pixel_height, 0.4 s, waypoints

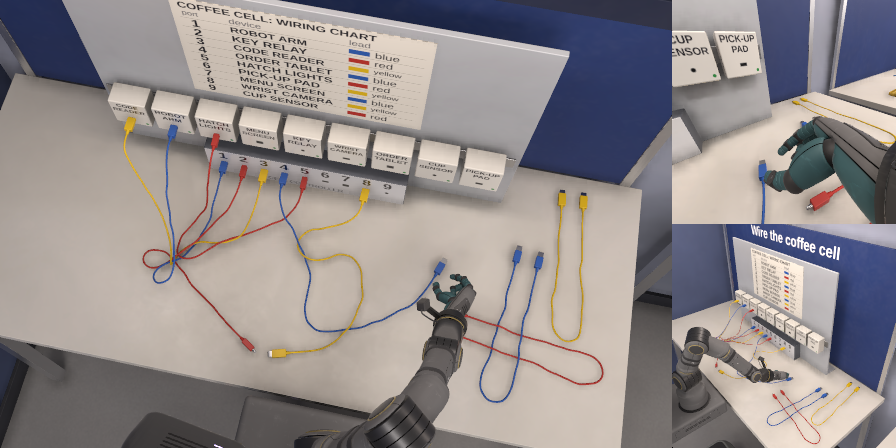R 227 1672 529, -34 67 67, 90 2 44, 15, tips 13 20 104, 13 59 106, 6 37 63. Base. Camera 1755, 0 93 37, 100 0 0

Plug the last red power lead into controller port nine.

R474300080503448500500t499500500i500500500m500500500 B500500500
